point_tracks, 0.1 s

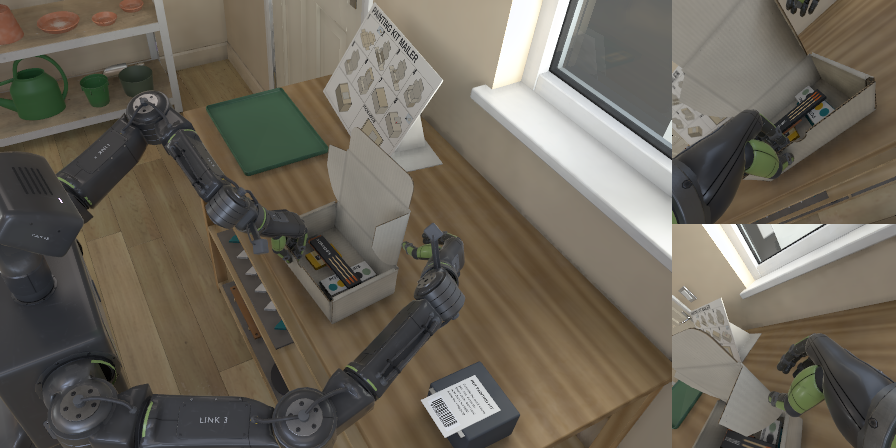R 167 34 1206, -46 -22 86, 87 -27 41, 33, tips 15 15 124, 21 63 125, 9 64 126, -12 64 121, -28 66 110. L -92 69 1317, 6 68 73, -88 38 -28, 0, tips 16 -39 124, 21 -50 125, 5 -50 124, -12 -49 121, -27 -48 109. Base. Camera 1843, 2 -70 -71
0: (459.1, 256.5, 1.103)
1: (408.8, 244.3, 1.195)
2: (431.0, 236.7, 1.216)
3: (0.015, 0.015, 0.124)
4: (0.021, 0.063, 0.125)
5: (0.009, 0.064, 0.126)
6: (-0.012, 0.064, 0.121)
7: (-0.028, 0.066, 0.110)
10: (285.3, 217.0, 1.229)
11: (287.7, 257.3, 1.314)
12: (296.1, 253.6, 1.319)
13: (0.016, -0.039, 0.124)
14: (0.021, -0.050, 0.125)
15: (0.005, -0.050, 0.124)
16: (-0.012, -0.049, 0.121)
17: (-0.027, -0.048, 0.109)
base: (0.000, 0.000, 0.000)

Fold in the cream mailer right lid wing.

0: (466.4, 269.4, 1.065)
1: (414.3, 259.6, 1.159)
2: (437.4, 251.1, 1.181)
3: (0.015, 0.021, 0.124)
4: (0.021, 0.070, 0.125)
5: (0.005, 0.070, 0.125)
6: (-0.012, 0.070, 0.121)
7: (-0.028, 0.073, 0.109)
10: (286.1, 222.7, 1.238)
11: (287.5, 262.3, 1.323)
12: (295.8, 258.7, 1.329)
13: (0.020, -0.075, 0.103)
14: (0.019, -0.029, 0.114)
15: (0.005, -0.043, 0.120)
16: (-0.011, -0.045, 0.120)
17: (-0.027, -0.047, 0.109)
